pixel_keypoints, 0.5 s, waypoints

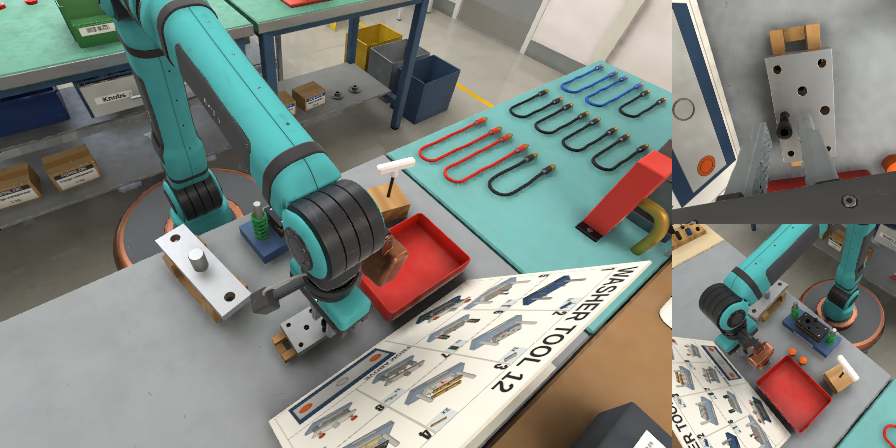R -16 146 536, -6 63 77, -63 -62 46, 24. Camera 575, 6 -63 -77

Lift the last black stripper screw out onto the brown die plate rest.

R492536424498625436479592439
